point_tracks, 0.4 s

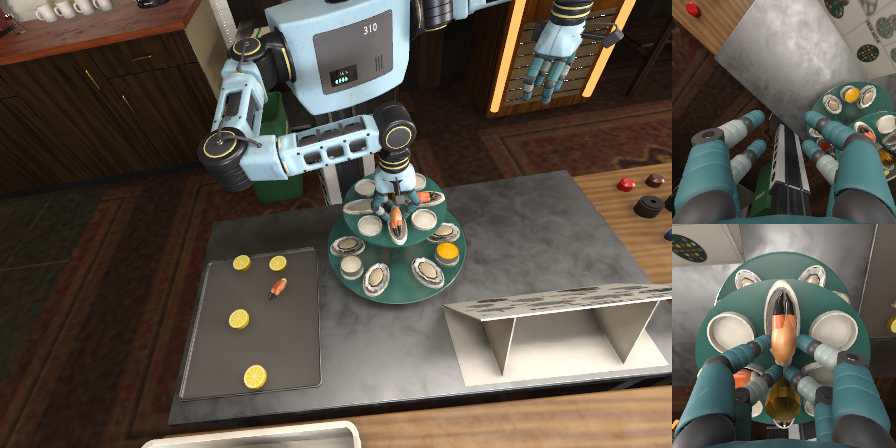R 134 -35 758, 15 62 77, -99 11 10, 22, tips 19 -18 130, 19 20 131, -19 4 131, -19 -7 130. L 435 -284 697, 14 62 77, -65 65 -41, 41, tips 18 29 131, 19 -28 132, -19 -28 131, -19 29 131. Base. Camera 824, -15 -63 -77
0: (393.1, 168.3, 0.665)
1: (402.9, 206.7, 0.755)
2: (384.6, 208.8, 0.760)
3: (0.019, -0.018, 0.130)
4: (0.019, 0.020, 0.131)
5: (-0.019, 0.004, 0.131)
6: (-0.019, -0.007, 0.130)
10: (563.4, 26.4, 0.605)
11: (535.7, 95.0, 0.685)
12: (547.0, 81.1, 0.710)
13: (0.018, 0.029, 0.131)
14: (0.019, -0.028, 0.132)
15: (-0.019, -0.028, 0.131)
16: (-0.019, 0.029, 0.131)
base: (0.000, 0.000, 0.000)

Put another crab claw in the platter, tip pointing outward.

0: (402.6, 169.9, 0.670)
1: (400.3, 209.5, 0.762)
2: (388.7, 209.7, 0.762)
3: (0.019, -0.010, 0.128)
4: (0.019, 0.006, 0.126)
5: (-0.019, -0.007, 0.125)
6: (-0.019, 0.005, 0.125)
10: (563.4, 26.4, 0.605)
11: (535.7, 95.1, 0.685)
12: (547.1, 81.1, 0.710)
16: (-0.019, 0.028, 0.131)
